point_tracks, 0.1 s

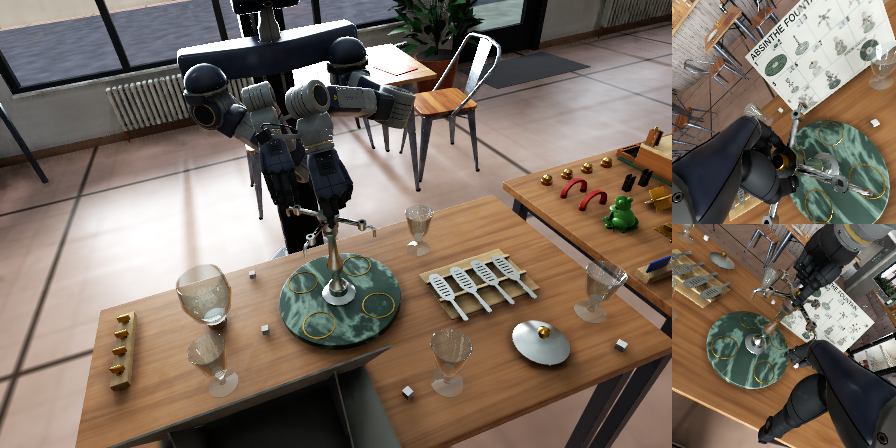R -116 -80 1015, 10 79 61, 30 56 -77, 96, tips 15 -12 123, 21 106 124, 4 106 125, -13 107 122, -28 104 102. L -20 -19 859, 7 69 72, -32 -67 67, 23, tips 14 -20 124, 14 -72 125, 7 -45 62, -10 -43 55, -22 -42 51. Base. Camera 765, -10 -79 -61
0: (280.1, 148.0, 0.942)
1: (284.2, 180.0, 1.060)
2: (293.9, 203.1, 0.970)
3: (0.015, -0.012, 0.123)
4: (0.021, 0.106, 0.124)
5: (0.004, 0.106, 0.125)
6: (-0.013, 0.107, 0.122)
7: (-0.028, 0.104, 0.102)
10: (320.6, 169.9, 0.773)
11: (322.7, 207.7, 0.874)
12: (328.8, 221.0, 0.845)
13: (0.014, -0.020, 0.124)
14: (0.014, -0.072, 0.125)
15: (0.007, -0.045, 0.062)
16: (-0.010, -0.043, 0.055)
17: (-0.022, -0.042, 0.051)
base: (0.000, 0.000, 0.000)

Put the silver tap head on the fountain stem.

0: (280.1, 147.9, 0.942)
1: (284.3, 180.0, 1.060)
2: (293.9, 203.0, 0.970)
10: (320.5, 170.1, 0.774)
11: (323.6, 210.1, 0.869)
12: (327.7, 219.0, 0.850)
13: (0.018, -0.058, 0.111)
14: (0.020, -0.038, 0.113)
16: (-0.010, -0.043, 0.056)
17: (-0.021, -0.042, 0.051)
